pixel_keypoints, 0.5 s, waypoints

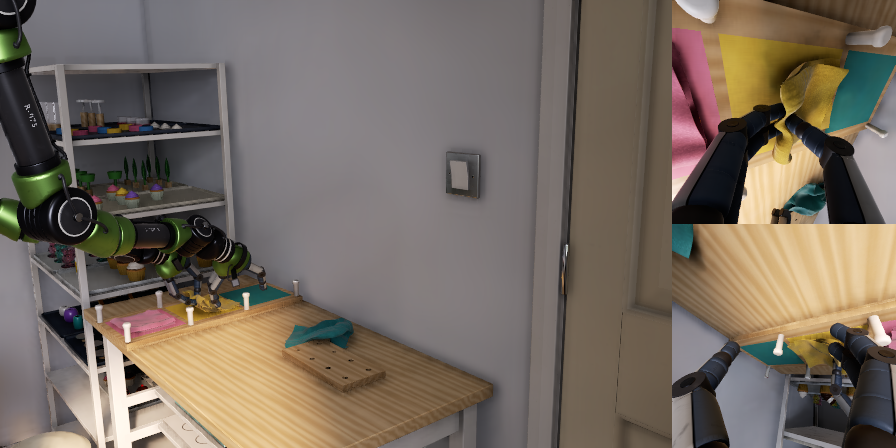R -237 168 1633, 6 72 69, -94 27 -20, 100, tips 0 -59 146, 12 58 147, -12 58 147. L -374 192 1742, 37 82 44, 70 -56 45, 0, tips 0 9 147, 12 -6 148, -12 -7 148. Base. Camera 1383, -3 -98 -21

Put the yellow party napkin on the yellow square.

R395550500429589500379612499t500500500i500500500m500501500 L330563496354614496348621495t500483492i500514494m500513494 B500500500
